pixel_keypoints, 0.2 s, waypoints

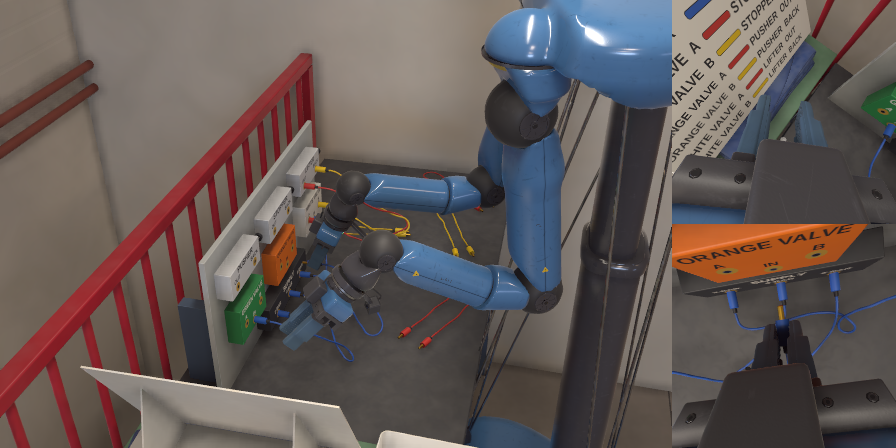R -46 85 1771, -37 72 58, 26 -52 81, 12. L -80 197 1364, -70 67 24, -21 -51 83, 28. Base. Camera 1157, -3 -85 -53

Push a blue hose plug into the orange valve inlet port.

R491501505471560508473552502 L502598500 B500500500
